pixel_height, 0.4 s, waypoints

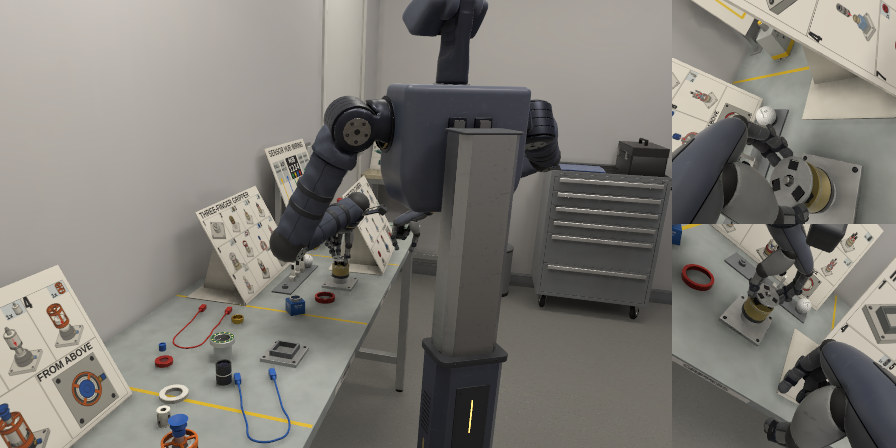R 230 507 1602, 0 100 1, -95 -1 30, 16, tips 15 25 124, 15 69 126, 7 43 74, -10 40 66, -21 39 60. L 28 537 1582, -3 100 -1, 46 1 -89, 48, tips 15 -14 125, 24 -77 126, 6 -77 125, -10 -43 56, -22 -42 51. Base. Camera 632, 1 26 96, 100 -2 0

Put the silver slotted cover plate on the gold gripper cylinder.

R403246125t500501500i500499499m500500500r500500500l501500499 L340257091500500500485t500490499i499505500m500505499r500500500l501501501 B500500500
